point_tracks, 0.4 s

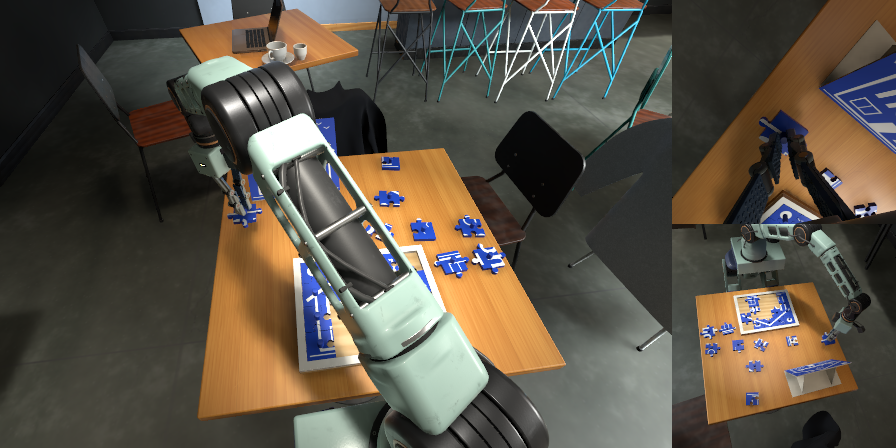R -231 -47 809, 12 69 71, 45 -68 58, 11. Base. Camera 663, 0 -65 -76
0: (222.8, 163.5, 0.723)
1: (236.7, 207.8, 0.800)
2: (244.4, 199.7, 0.818)
base: (0.000, 0.000, 0.000)

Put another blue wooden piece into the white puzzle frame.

0: (261.9, 175.0, 0.691)
1: (271.2, 219.6, 0.768)
2: (278.1, 215.2, 0.777)
